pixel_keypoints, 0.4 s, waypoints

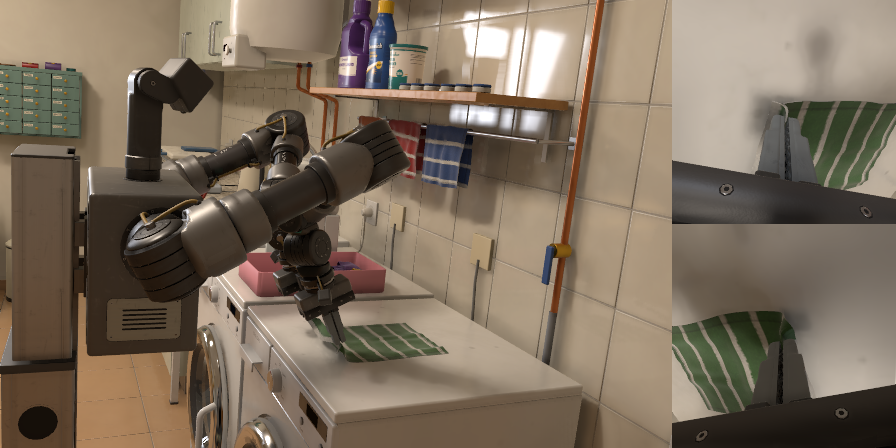R 4 235 1367, 29 90 31, -88 38 -27, 2. L -53 203 1516, 28 91 31, 88 -37 28, 2. Base. Camera 1375, 8 -98 -18

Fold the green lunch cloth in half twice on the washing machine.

R475607498494680496487685497 L452574499471640498461648497 B500500500
